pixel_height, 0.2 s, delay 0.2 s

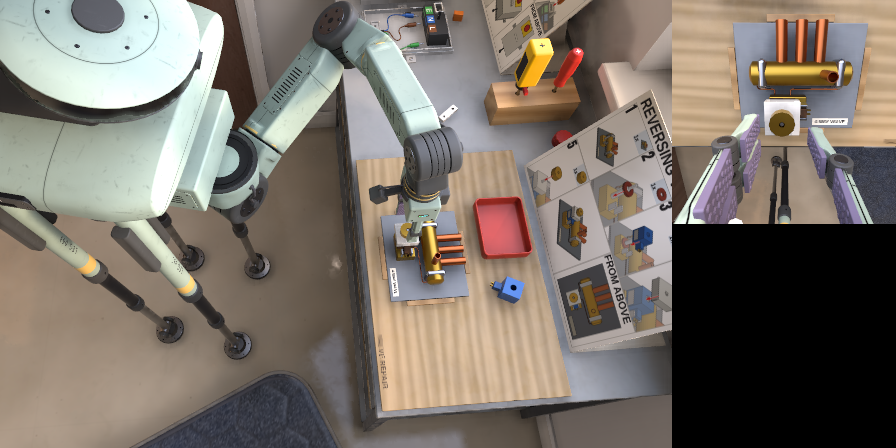R 143 912 403, 0 100 0, 7 0 -100, 45. Base. Camera 1053, 0 92 40, 100 0 0

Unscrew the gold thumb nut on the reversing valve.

R408226113500500500495 B500500500
